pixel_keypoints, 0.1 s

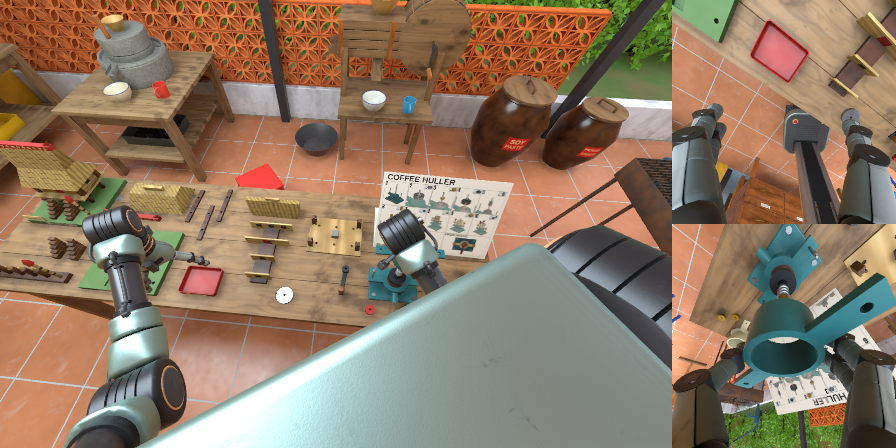R 200 80 722, 32 28 91, -64 -65 42, 71, tips 0 -44 145, 12 44 147, -12 43 147. L -429 132 709, 0 54 84, 90 -37 24, 126, tips 0 75 145, 12 -74 147, -12 -74 147. Base. Head -26 57. Camera 1680, 0 -54 -84

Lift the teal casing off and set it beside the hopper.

R570527495584555500563526492t500529494i500477497m500475496 L314542500368556500312589500 B500500500
